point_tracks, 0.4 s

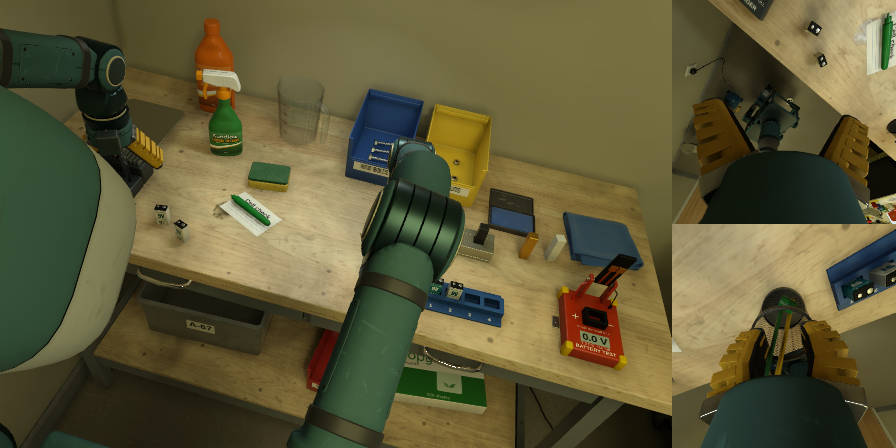R 108 27 1018, -10 69 71, 84 45 -32, 38. L -376 -98 899, -11 69 71, 96 -12 26, 87. Camera 851, 11 -69 -71
0: (401.8, 191.7, 0.932)
1: (377.2, 229.9, 1.027)
2: (402.7, 243.3, 1.009)
10: (104.1, 107.8, 0.813)
11: (150.8, 163.8, 0.913)
12: (85.0, 169.2, 0.885)

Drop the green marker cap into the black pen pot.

0: (404.5, 185.8, 0.921)
1: (379.7, 225.1, 1.015)
2: (404.9, 238.3, 0.998)
10: (104.1, 107.8, 0.813)
11: (150.9, 163.8, 0.913)
12: (85.0, 169.2, 0.885)
